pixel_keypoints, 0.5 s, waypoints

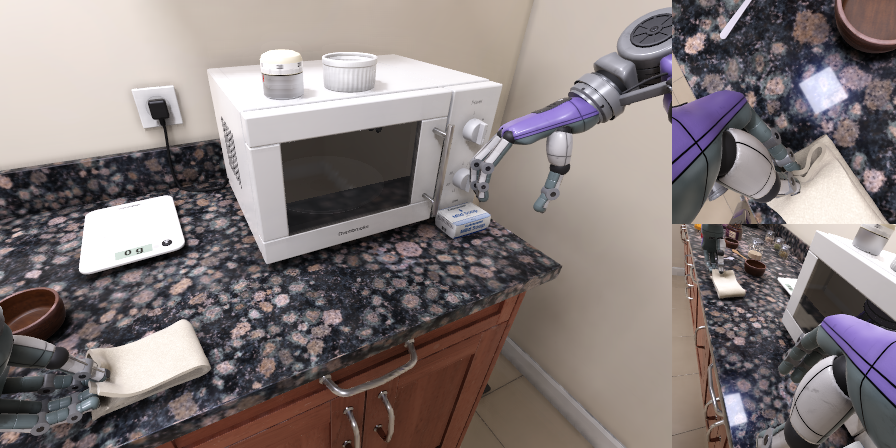R 241 -37 477, -15 93 35, -96 -21 16, 59, tips 15 9 124, 21 84 125, 4 84 126, -13 84 122. L -282 180 398, 57 40 72, 66 -75 -10, 0, tips 15 -37 126, 23 -52 126, 4 -51 126, -13 -47 122. Camera 409, 0 -83 -56

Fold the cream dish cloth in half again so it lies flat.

R704322500706467499642449500t500501500i500499500m500500500r500500500 L126710494262715495247742496t500502498i498493499m500492499r500489500
